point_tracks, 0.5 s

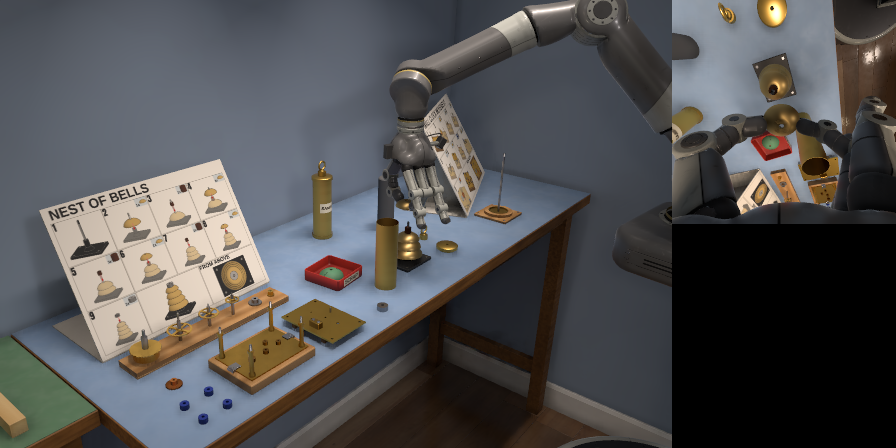R 164 -44 1494, 0 92 38, 48 34 -81, 36, tips 0 -34 158, 30 106 171, 0 26 161, -30 101 173. Camera 701, 0 -92 -39
0: (408.1, 154.0, 1.448)
1: (399.0, 200.3, 1.517)
2: (412.6, 207.8, 1.472)
3: (0.000, -0.034, 0.158)
4: (0.030, 0.106, 0.171)
5: (0.000, 0.026, 0.161)
6: (-0.030, 0.101, 0.173)

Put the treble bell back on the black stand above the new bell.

0: (410.2, 167.5, 1.486)
1: (403.1, 212.8, 1.550)
2: (412.9, 218.6, 1.516)
3: (0.000, -0.031, 0.157)
4: (0.030, 0.111, 0.168)
5: (0.000, 0.020, 0.159)
6: (-0.030, 0.101, 0.174)
